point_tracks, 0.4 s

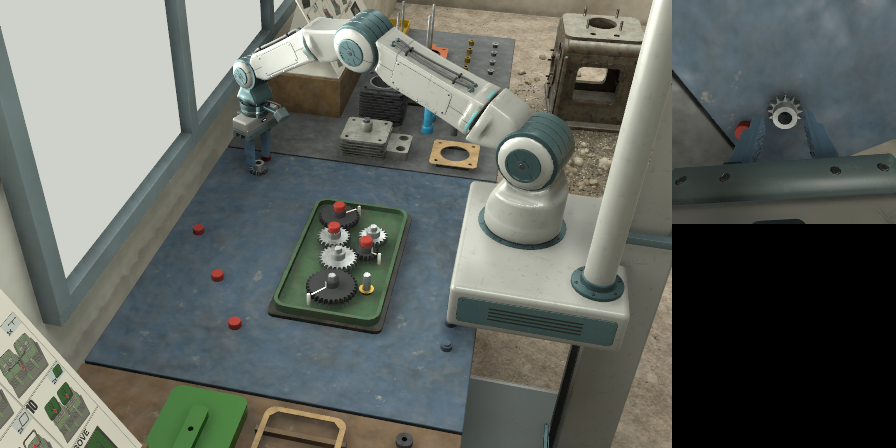R -186 -162 1897, 0 80 60, -59 48 -65, 42. Base. Camera 1039, 1 -80 -60
0: (254.6, 110.9, 1.825)
1: (265.7, 149.9, 1.917)
2: (248.8, 160.7, 1.877)
base: (0.000, 0.000, 0.000)

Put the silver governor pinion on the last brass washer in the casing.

0: (254.3, 113.2, 1.829)
1: (265.4, 152.0, 1.921)
2: (248.5, 162.9, 1.881)
